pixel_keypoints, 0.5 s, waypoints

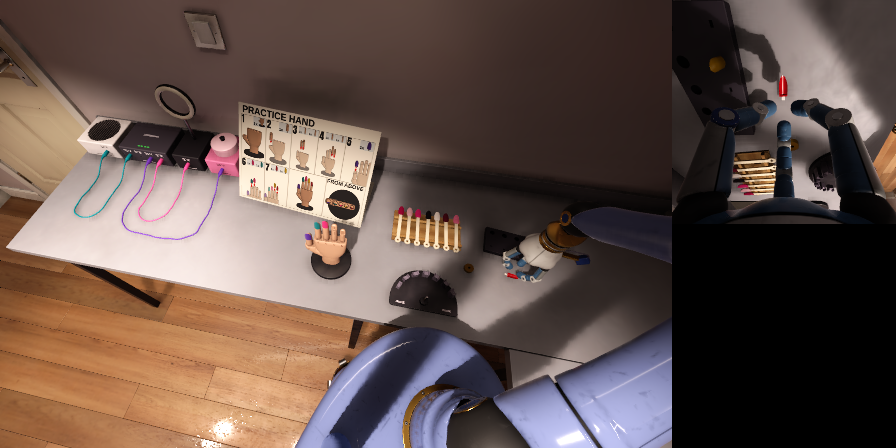R 496 119 820, 0 51 86, -75 57 -34, 20, tips 0 -19 146, 15 9 147, -16 9 147. Base. Head 33 59. Camera 825, 0 -51 -86

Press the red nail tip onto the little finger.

R693544554673566546667576549t500500500i500500500m500500500 B500500500
